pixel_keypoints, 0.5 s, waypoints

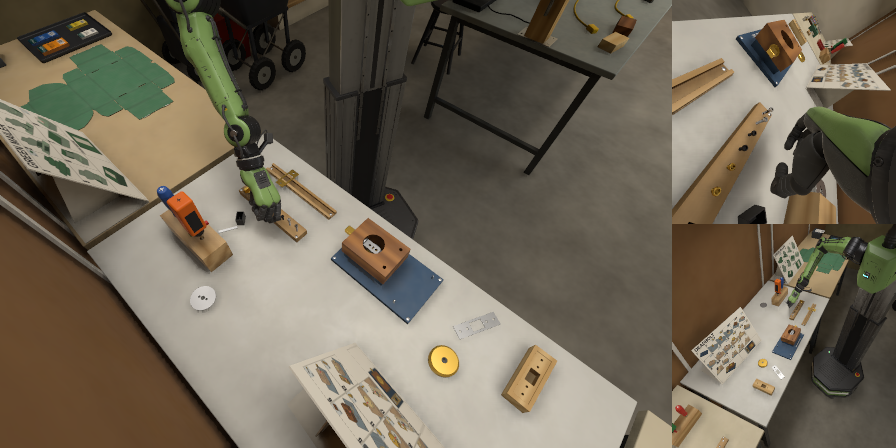R -194 -21 892, -31 67 68, 68 65 -33, 13, tips 17 27 107, 18 65 108, 7 44 74, -10 40 66. Base. Camera 806, 1 -54 -84

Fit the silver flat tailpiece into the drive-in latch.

R397443515398481530400492530t501503499i500498500m500500500r500500500 B500500500
